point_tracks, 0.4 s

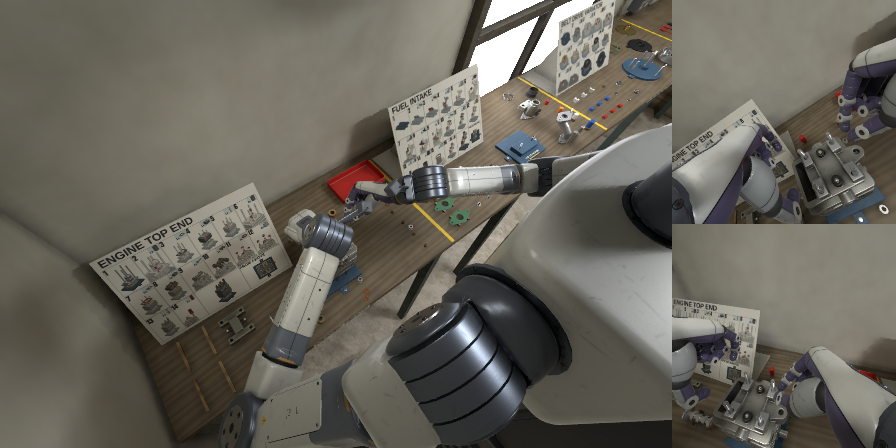R 37 -19 842, -49 71 51, -58 -70 42, 0, tips 15 40 124, 16 56 125, 6 43 74, -10 40 66, -21 39 60. L -54 37 809, 6 48 88, 60 68 -41, 37, tips 16 -11 115, 16 -82 114, 6 -43 74, -10 -40 66, -21 -39 60. Base. Camera 950, 0 -54 -84
0: (375.6, 179.1, 0.780)
1: (352.0, 218.2, 0.838)
2: (347.3, 212.8, 0.846)
3: (0.015, 0.040, 0.124)
4: (0.016, 0.056, 0.125)
5: (0.006, 0.043, 0.074)
6: (-0.010, 0.040, 0.066)
7: (-0.021, 0.039, 0.060)
10: (306.4, 213.6, 0.703)
11: (319.7, 246.4, 0.797)
12: (306.3, 230.1, 0.820)
13: (0.016, -0.011, 0.115)
14: (0.016, -0.082, 0.114)
15: (0.006, -0.043, 0.074)
16: (-0.010, -0.040, 0.066)
17: (-0.021, -0.039, 0.060)
base: (0.000, 0.000, 0.000)

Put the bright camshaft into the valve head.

0: (376.0, 178.7, 0.779)
1: (352.4, 218.0, 0.836)
2: (347.7, 212.5, 0.844)
3: (0.016, 0.049, 0.123)
4: (0.017, 0.048, 0.124)
5: (0.006, 0.043, 0.073)
6: (-0.010, 0.040, 0.065)
7: (-0.021, 0.040, 0.059)
10: (306.5, 213.1, 0.701)
11: (318.5, 244.4, 0.797)
12: (307.8, 231.3, 0.816)
13: (0.017, -0.019, 0.106)
14: (0.017, -0.074, 0.107)
